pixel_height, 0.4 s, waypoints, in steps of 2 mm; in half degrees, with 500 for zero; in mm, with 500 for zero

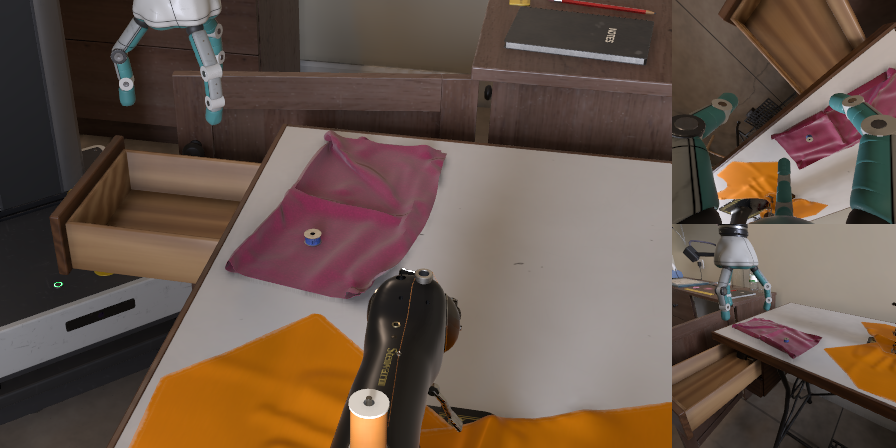R -175 540 1115, 1 100 -1, 100 -1 9, 113, tips 0 -65 147, 55 32 147, -55 32 147. Camera 1458, 0 54 84, 100 0 0

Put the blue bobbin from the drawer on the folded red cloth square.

R180089459500500500529t500485500i515508500m485508500
